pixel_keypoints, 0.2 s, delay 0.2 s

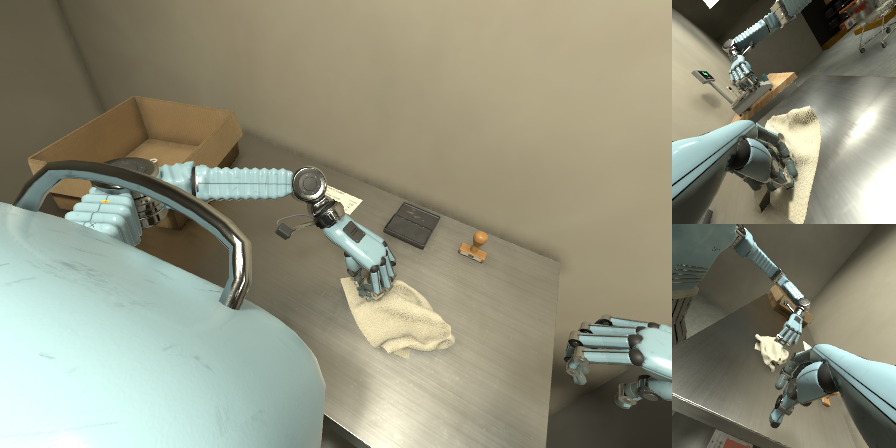R 378 227 449, -9 73 68, -75 -50 44, 36, tips 16 63 127, 25 116 128, 7 116 127, -11 117 123, -28 119 106. L 59 134 666, -7 73 68, -85 -40 35, 0, tips 16 -81 126, 26 -90 128, 7 -91 128, -11 -90 123, -28 -93 107. Camera 1462, 9 -73 -68

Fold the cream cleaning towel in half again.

R834680501786759503745719498t500499500i500500500m500500500r500500500l500500500 L535529490521584493532593488t500506502i500486500m500487500r500484500l500486500
